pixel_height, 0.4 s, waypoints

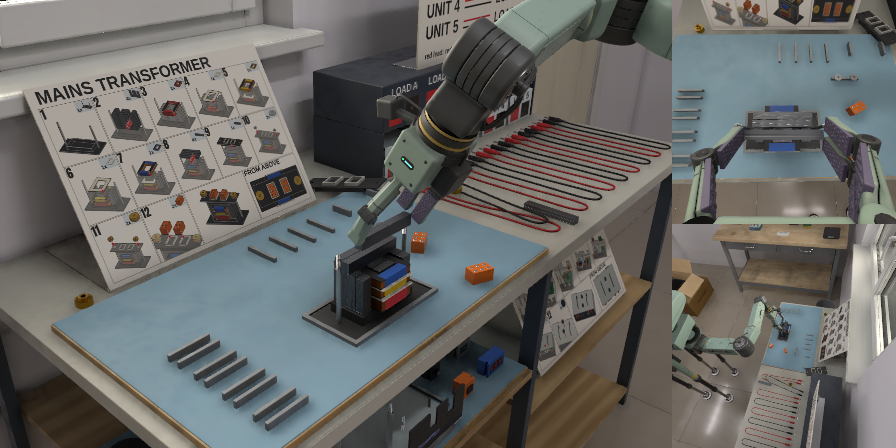R 61 369 761, -36 86 35, 68 -1 73, 95. Base. Camera 512, 0 44 90, 100 0 0

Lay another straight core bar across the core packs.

R384238119499498500491 B500500500
